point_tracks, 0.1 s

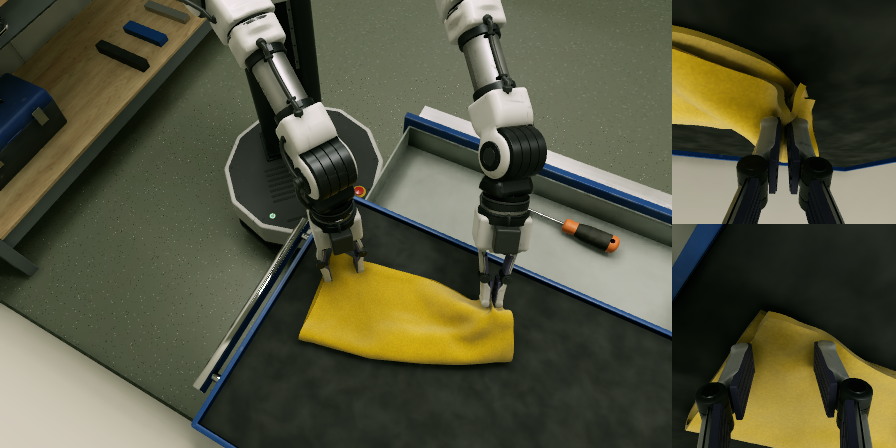R 11 71 857, 11 66 74, 96 -27 10, 42. L 232 106 777, -1 92 39, 99 5 -10, 5. Camera 1766, -5 -48 -88
0: (333.1, 217.2, 0.768)
1: (323.2, 271.2, 0.854)
2: (359.5, 260.7, 0.860)
10: (501.2, 220.2, 0.730)
11: (499.2, 294.8, 0.776)
12: (482.2, 293.8, 0.778)

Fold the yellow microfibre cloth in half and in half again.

0: (333.5, 217.3, 0.768)
1: (323.5, 271.1, 0.854)
2: (359.6, 260.7, 0.860)
10: (501.5, 221.0, 0.730)
11: (499.2, 295.5, 0.776)
12: (482.6, 294.5, 0.778)
